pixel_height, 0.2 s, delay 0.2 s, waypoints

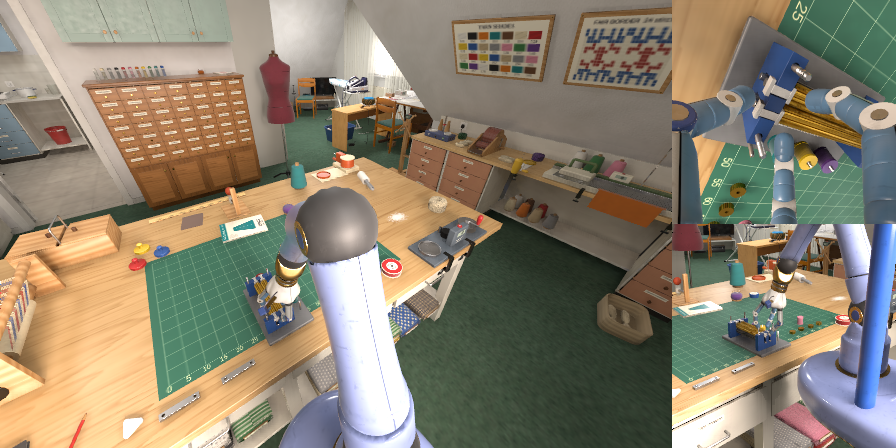R -176 649 448, -30 95 6, -54 -22 81, 44, tips 0 -34 147, 24 14 146, -24 14 146. Camera 749, 0 60 80, 100 0 0

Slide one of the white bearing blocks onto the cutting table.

R277307099500500500493t500507499i496498499m504497499
